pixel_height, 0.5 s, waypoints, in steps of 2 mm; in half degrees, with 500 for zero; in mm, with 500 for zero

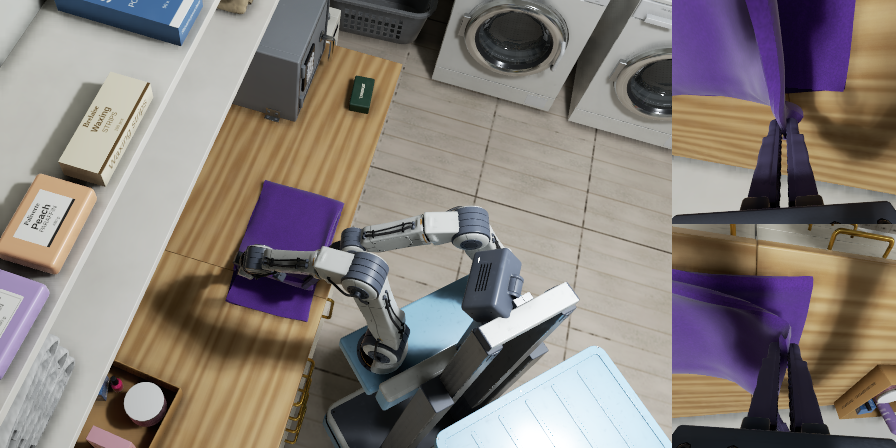R 70 1844 810, -44 89 -7, -20 -17 -96, 8. L -111 1843 856, -23 91 36, -31 28 -91, 5. Camera 2822, 7 88 47, 100 -8 0

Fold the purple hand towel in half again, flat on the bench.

R321225547500499499497 L255208548506503513495
